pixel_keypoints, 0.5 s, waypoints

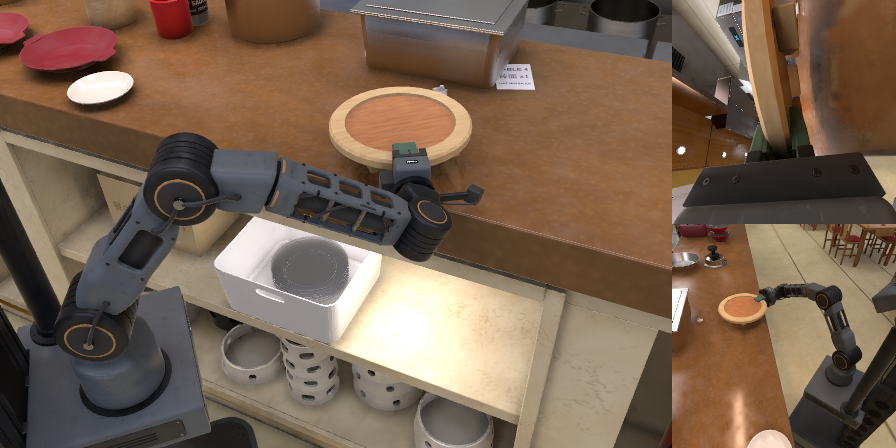R 114 -113 1112, -5 -64 76, 5 76 65, 17. Camera 1705, -6 -76 -65

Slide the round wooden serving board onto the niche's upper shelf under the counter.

R497590365521495373521511366
